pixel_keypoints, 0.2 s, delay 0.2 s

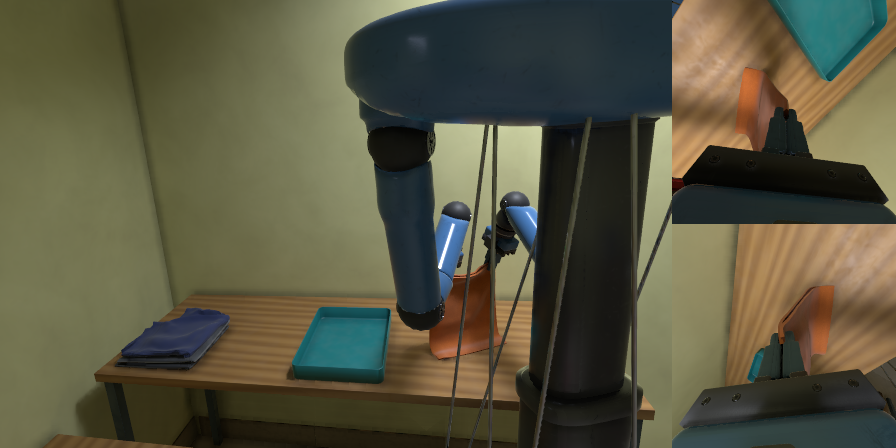R 481 127 1305, -10 82 57, 40 56 -73, 7. L 299 158 1230, -8 81 58, -41 -55 73, 5. Base. Camera 746, -7 -96 -25

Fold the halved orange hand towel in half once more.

R664500499647541501651547507 L608519498596562500598567506 B500500500
